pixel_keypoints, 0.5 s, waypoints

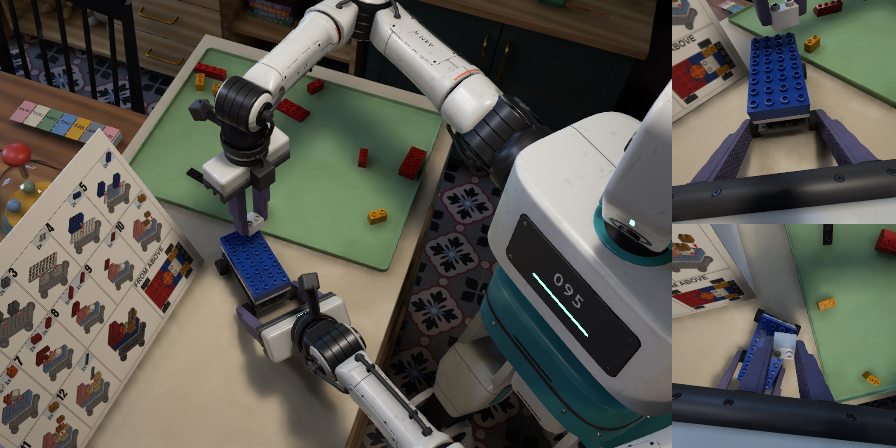R -136 -8 1217, -5 58 81, 70 -55 44, 31. L -107 128 1248, -43 -17 89, 86 -39 34, 89. Base. Camera 1110, 5 -58 -81

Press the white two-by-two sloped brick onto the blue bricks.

R405439498402513504414506492 L462645500460596499407634501 B500500500
